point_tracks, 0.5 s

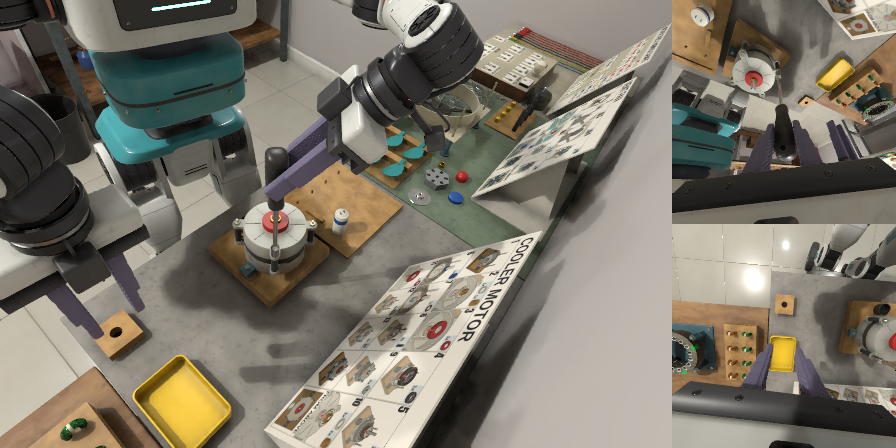R -268 107 458, -13 63 76, 69 -50 53, 39. L -79 -61 516, -72 45 53, 1 77 -63, 33. Base. Camera 654, 13 -63 -76
0: (73.7, 255.6, 0.367)
1: (87.5, 327.7, 0.443)
2: (136.7, 297.0, 0.474)
10: (341.2, 126.8, 0.452)
11: (275.1, 192.2, 0.499)
12: (278.4, 164.9, 0.533)
base: (0.000, 0.000, 0.000)

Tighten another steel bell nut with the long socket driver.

0: (73.2, 255.8, 0.366)
1: (87.2, 327.9, 0.442)
2: (136.4, 297.2, 0.474)
10: (345.0, 106.3, 0.437)
11: (277.9, 169.6, 0.491)
12: (278.2, 159.3, 0.504)
